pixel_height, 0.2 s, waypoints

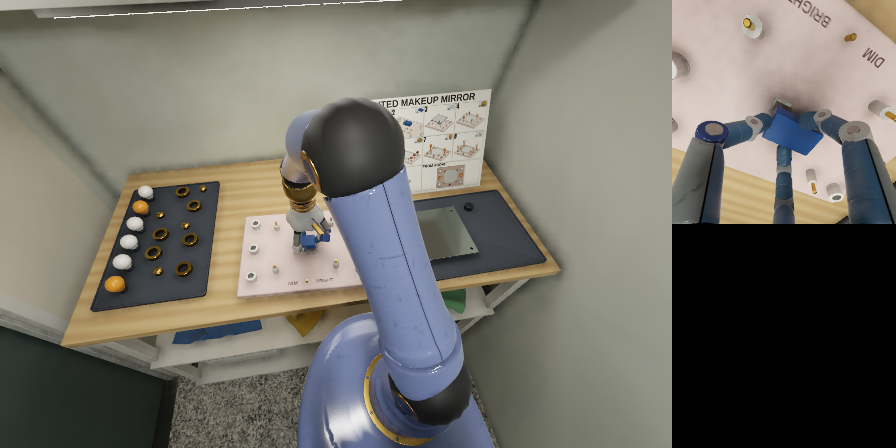R -76 649 431, 0 100 -1, -100 0 -9, 35, tips 0 -23 146, 23 13 146, -23 13 146. Base. Camera 706, 0 80 60, 100 0 0

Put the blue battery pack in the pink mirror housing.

R308240052501500501485t500521490i470486483m530485482 B500500500
